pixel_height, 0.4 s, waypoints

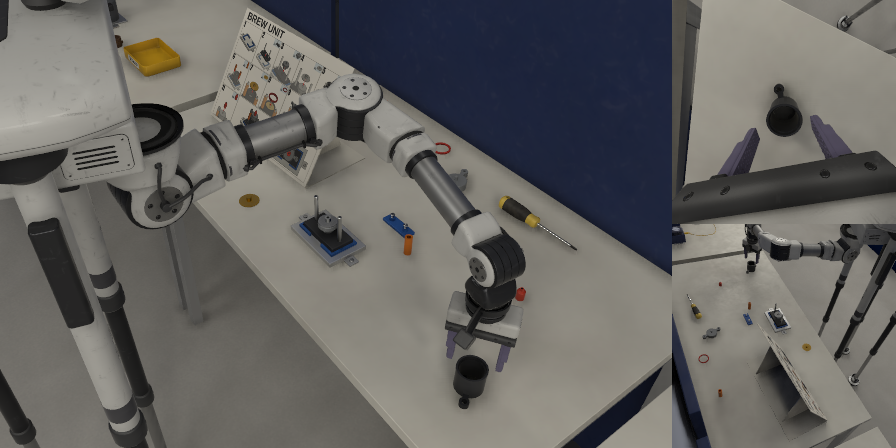R 234 906 692, 0 100 0, -94 0 34, 72. Base. Camera 988, 0 66 75, 100 0 0

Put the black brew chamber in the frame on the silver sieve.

R470372035500500500500 B500500500
